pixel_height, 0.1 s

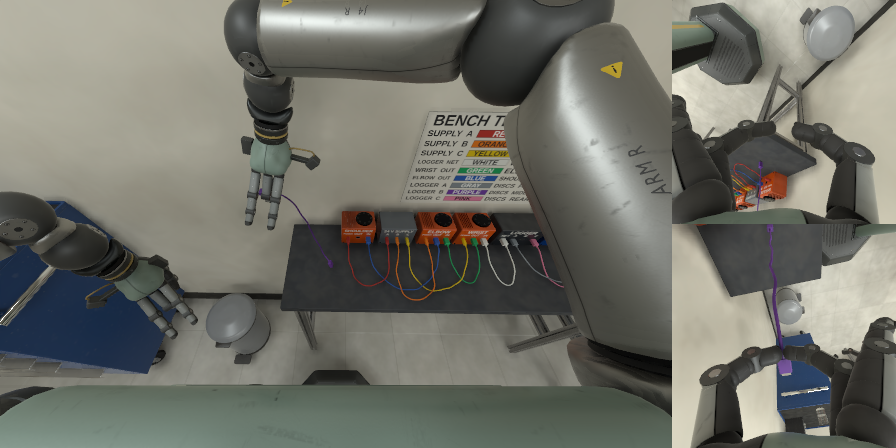R -145 367 383, -18 98 -3, -11 -5 -99, 0, tips 0 -11 129, 23 97 134, 0 7 130, -23 96 135. L -390 543 216, 18 98 5, -56 6 82, 16, tips 0 17 129, 23 -102 129, 0 -16 130, -23 -101 131. Base. Head 0 51. Camera 703, 0 78 63, 100 0 0

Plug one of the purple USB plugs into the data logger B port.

R274189358500500500499t500502499i500504496m500495497r500504496 L178292160500500500499t500500500i500501500m500499500r500498498 B500500500 E500499
